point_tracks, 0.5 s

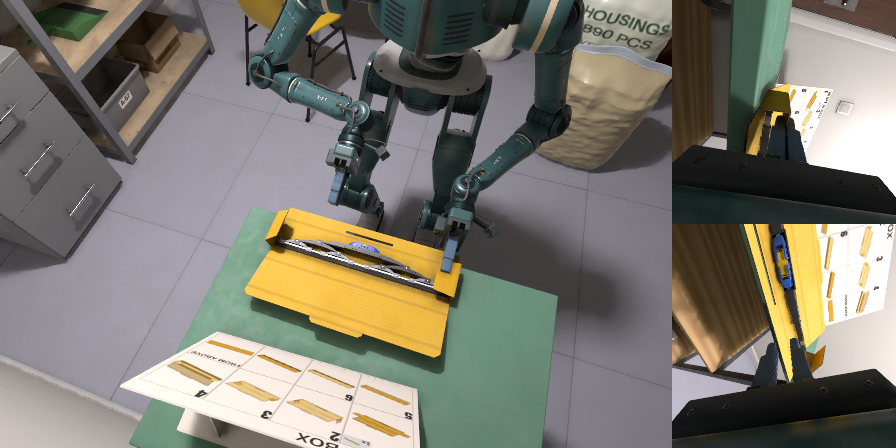R -4 -58 998, -30 95 -6, -17 -12 -98, 18. L 234 94 899, -34 83 -45, -4 -49 -87, 1. Base. Camera 871, -4 -49 -87
0: (348.3, 150.7, 1.005)
1: (334.7, 199.8, 1.016)
2: (331.8, 197.1, 0.979)
10: (456.4, 220.7, 0.953)
11: (445.6, 265.1, 0.890)
12: (443.8, 269.0, 0.908)
base: (0.000, 0.000, 0.000)

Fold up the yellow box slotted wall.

0: (346.1, 161.4, 1.055)
1: (331.1, 206.8, 1.038)
2: (329.3, 200.9, 1.003)
10: (456.5, 220.7, 0.953)
11: (445.5, 265.3, 0.891)
12: (443.8, 268.9, 0.908)
